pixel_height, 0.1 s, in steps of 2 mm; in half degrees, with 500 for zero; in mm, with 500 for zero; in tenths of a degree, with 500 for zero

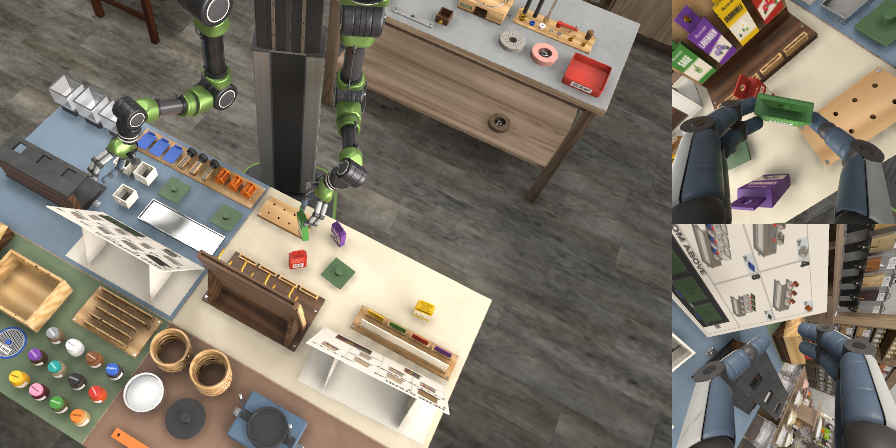R -609 1545 1003, -60 50 -63, -35 -86 -36, 32, tips 0 -25 145, 12 23 146, -12 24 147. L 29 1668 956, -49 69 -54, -37 40 84, 50, tips 0 34 145, 12 -35 147, -12 -31 146. Base. Camera 2602, 7 87 49, 100 -8 0

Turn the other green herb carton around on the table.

R099176528500500500501t500500500i500500500m500500500 L300216465489523493485t500490498i500512498m500506499 B500500500
